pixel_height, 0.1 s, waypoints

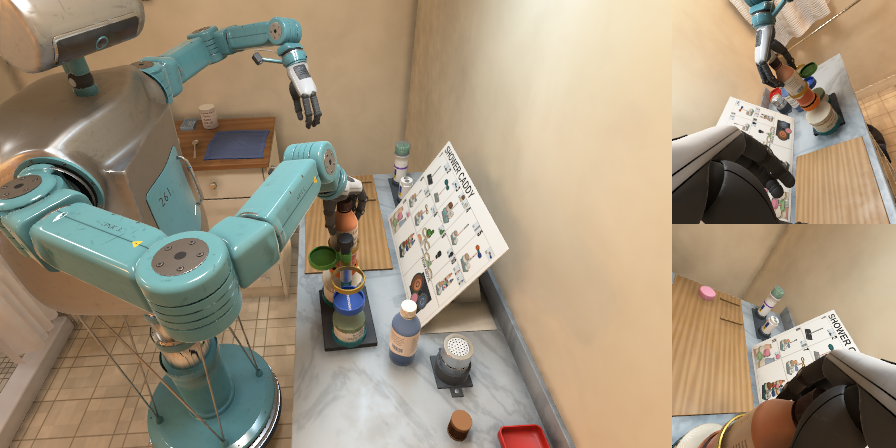R 1 524 626, -2 100 0, 63 1 78, 49, tips 15 14 124, 21 78 126, 4 78 125. L -96 466 987, 0 100 0, -54 -1 84, 37, tips 15 -21 125, 21 -73 126, 4 -73 126. Base. Camera 787, -2 65 76, 100 3 0

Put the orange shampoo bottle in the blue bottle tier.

R342221260500500501486t500517498i499490499m500493499 L304118322500500500501t500500500i500500500m500500500 B500500500
